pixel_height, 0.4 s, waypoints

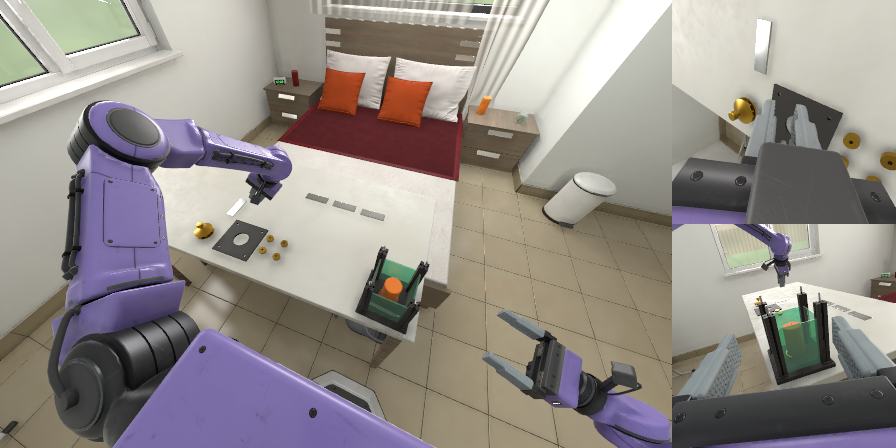R 330 499 115, -77 -4 63, 63 0 77, 94. L -275 551 570, -53 82 22, 76 57 -31, 20. Base. Camera 688, 0 77 63, 100 0 0

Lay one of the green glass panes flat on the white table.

R499336189 L287200203488501474503 B500500500
